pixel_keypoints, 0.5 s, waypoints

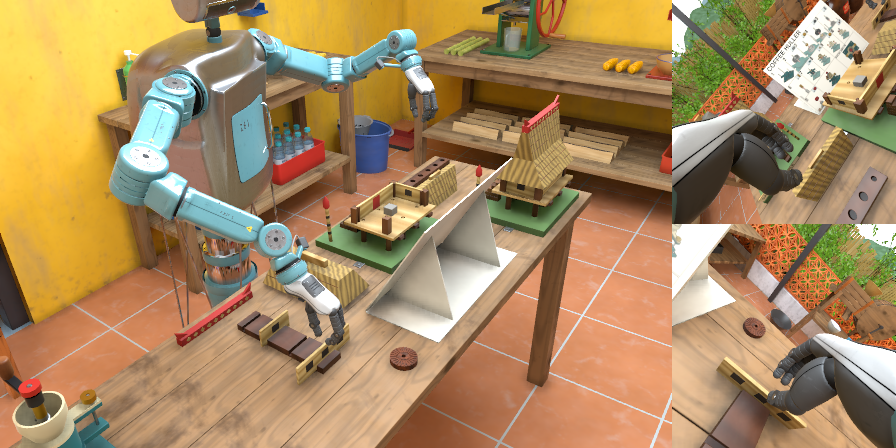R -23 223 1228, 5 86 50, 79 28 -55, 18, tips 15 30 124, 24 63 125, 7 63 125. L 250 -321 1786, 5 86 50, -58 -38 72, 27, tips 16 -26 124, 24 -68 126, 6 -68 125. Base. Camera 1641, -5 -87 -50

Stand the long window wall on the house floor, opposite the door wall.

R483604511481670509493678512t500503500i500497500m500498500 L584277500578334500589340500t500499500i500500500m500500500 B500500500
